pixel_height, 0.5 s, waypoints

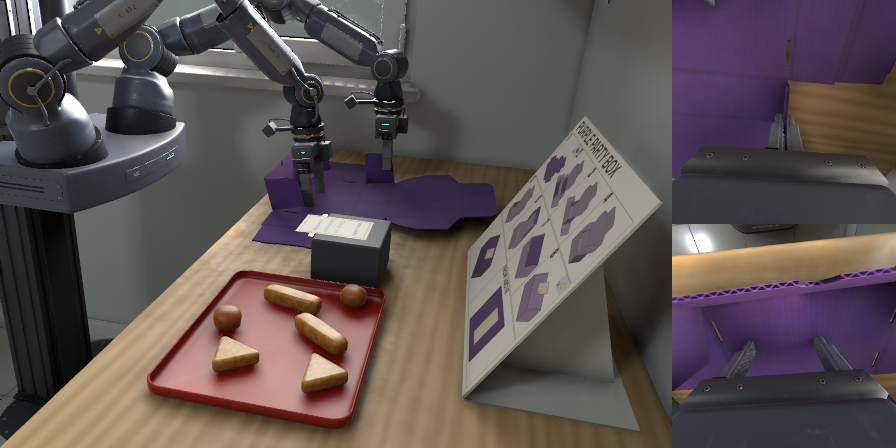R -27 421 1196, 14 99 -3, 22 0 98, 85. L 138 381 1314, 6 100 0, 19 -1 98, 3. Base. Camera 437, 2 38 93, 100 -5 0

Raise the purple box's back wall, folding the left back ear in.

R313197008500500500501 L378157070491501459502 B500500500
